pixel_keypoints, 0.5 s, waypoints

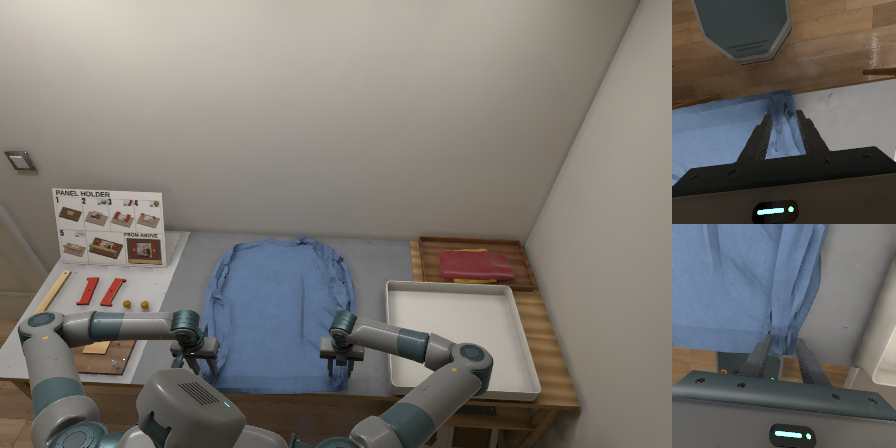R 12 468 1382, -4 71 70, 100 7 -1, 46. L -410 463 1377, 1 71 70, -100 -3 5, 46. Base. Camera 1349, 2 -71 -70

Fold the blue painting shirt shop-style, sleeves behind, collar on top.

R506698514492724513512727514 L363695515362723514382723513 B500500500
